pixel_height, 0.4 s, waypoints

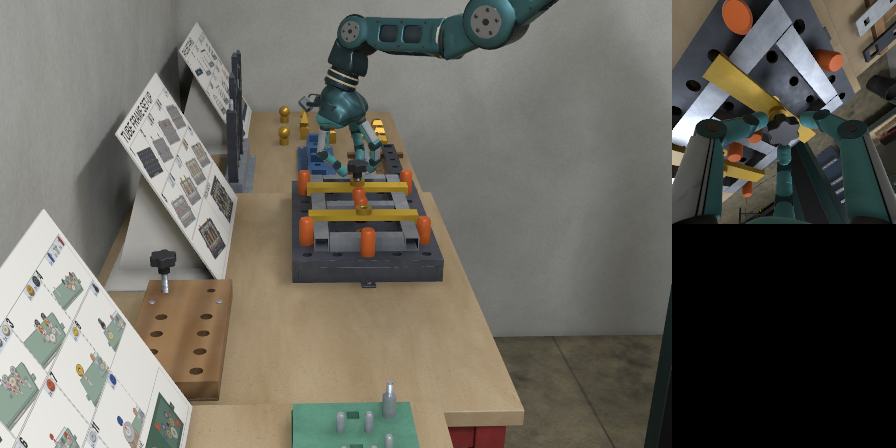R 47 521 1599, 28 96 10, 90 -29 31, 44, tips 0 -30 152, 26 15 152, -27 15 153. Base. Camera 599, 0 37 93, 100 -1 0

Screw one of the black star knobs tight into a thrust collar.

R357162078500390500505t500498501i502501499m498501500 B500500500
